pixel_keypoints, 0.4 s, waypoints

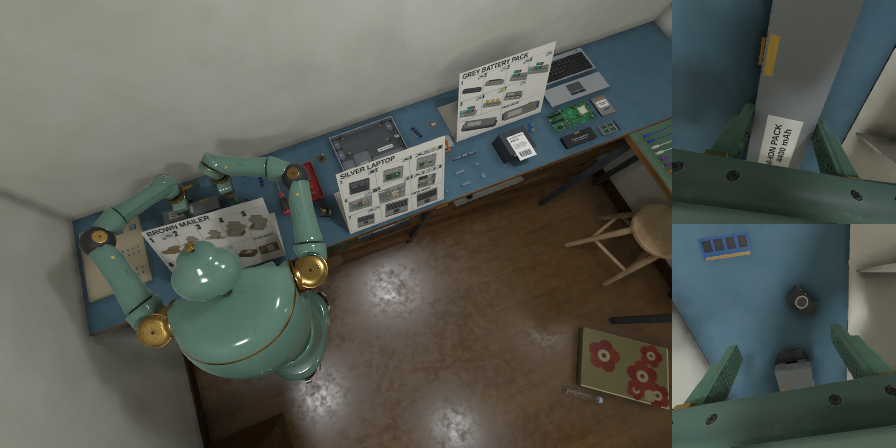R -414 -136 1361, 3 30 95, 34 89 -29, 95. L -596 -59 1412, 6 38 93, 32 87 -37, 59. Base. Camera 1354, -2 -30 -95

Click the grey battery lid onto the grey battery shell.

R385428500 L341458500357488502354467499 B500500500
